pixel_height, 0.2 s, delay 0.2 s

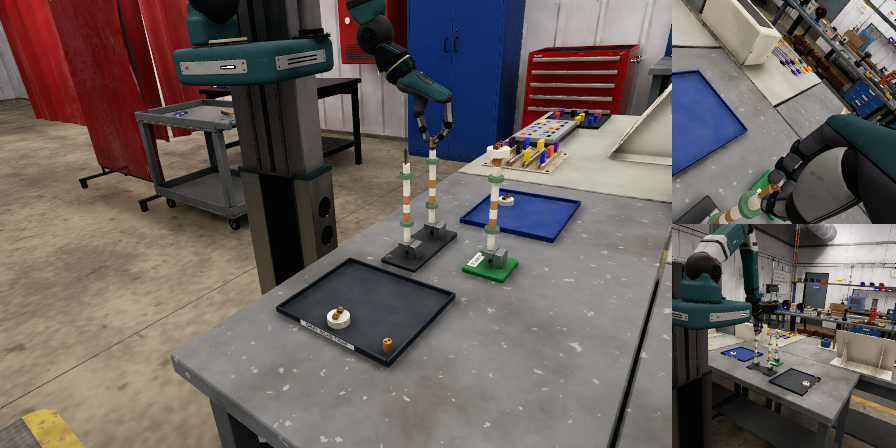R 189 226 909, 2 100 3, 89 -1 -45, 7, tips 15 34 125, 21 58 125, 4 54 125. Base. Camera 473, -3 42 91, 100 8 0

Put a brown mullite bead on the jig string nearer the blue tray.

R432135247500500500508t500495500i500505500m500504500 B500500500
